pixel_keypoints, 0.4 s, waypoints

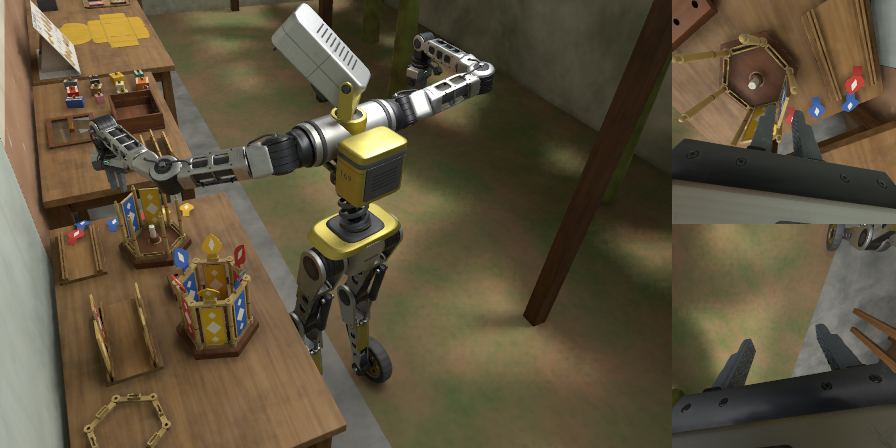R 300 -481 1990, -5 77 63, -62 47 -63, 77. L -675 -116 1638, -5 77 63, -96 -21 17, 22. Base. Camera 1233, 5 -77 -63

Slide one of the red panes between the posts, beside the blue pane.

R583264500 L266421450268470451285473454 B500500500
